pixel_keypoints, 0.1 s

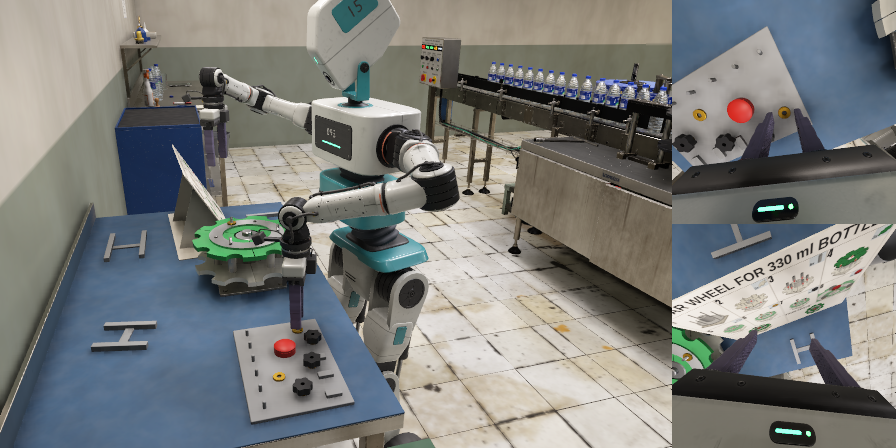R -391 -217 1727, -1 93 37, 15 -37 92, 98. L -90 218 1218, -1 93 37, 3 -37 93, 39. Base. Camera 699, 1 -93 -37

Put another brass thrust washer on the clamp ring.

R379347500 L460574503 B500500500
